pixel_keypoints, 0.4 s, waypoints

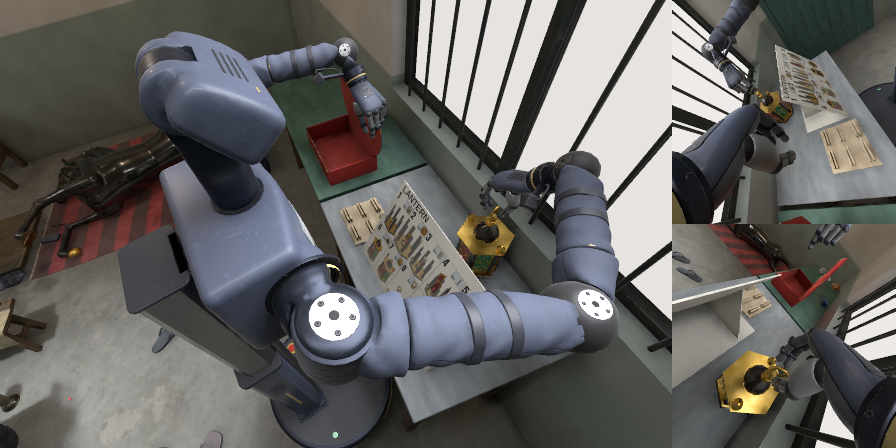R 407 -40 811, 13 59 79, -60 -59 54, 23, tips 15 27 124, 24 67 125, 6 65 125, -9 40 66, -21 39 60. L 98 -274 951, 17 63 75, -50 -60 62, 7, tips 16 -31 125, 15 -62 126, 6 -44 75, -10 -40 66, -22 -39 60. Base. Camera 1733, -14 -59 -79

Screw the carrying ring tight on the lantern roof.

R671425500663480505652470495t500508500i500493500m500492500r500500499l500500500 L527306500t500501500i500500500m501500499r500500500l501500499 B500500500
